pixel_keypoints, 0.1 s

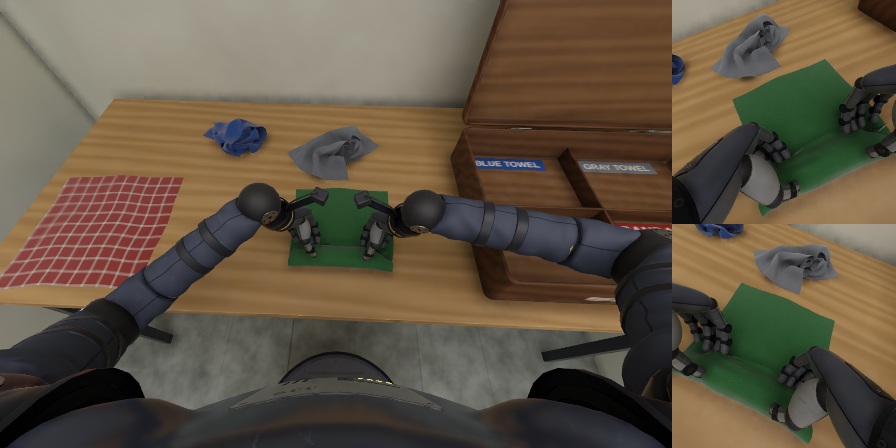R 72 58 658, -34 75 57, 4 -59 80, 31, tips 15 22 125, 21 67 126, 4 69 125, -13 69 122, -27 65 109. L -53 50 664, 31 77 55, -4 59 -81, 32, tips 15 -21 124, 21 -67 125, 4 -69 125, -13 -63 121, -28 -65 109. Base. Head 0 58. Camera 620, 0 -53 -85

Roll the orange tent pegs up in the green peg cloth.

R550472511529544494528522506t500499500i500505500m500503500r500504500l500510500 L458466510476539494478517506t500499500i500495500m500496500r500490500l500490500 B500500500 E500500
